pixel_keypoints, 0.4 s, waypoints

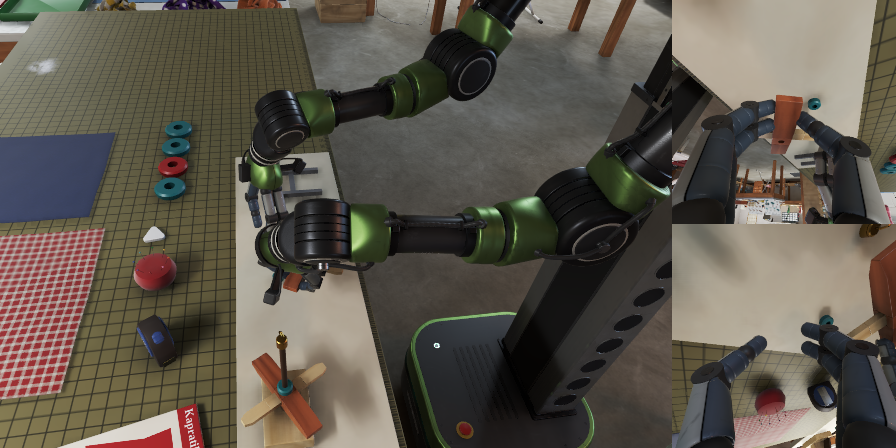R -139 4 925, -4 89 45, 58 39 -71, 38, tips 0 -28 146, 12 27 147, -12 27 146. L -67 89 816, 7 43 90, -95 -26 20, 20, tips 0 21 145, 12 -16 146, -12 -16 145. Base. Camera 712, 4 -72 -70

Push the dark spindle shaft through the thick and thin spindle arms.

R431421503425483525450498544t500500499i500500500m500500500 L448536500453573498467579502t500479492i500519492m500518492 B500500500
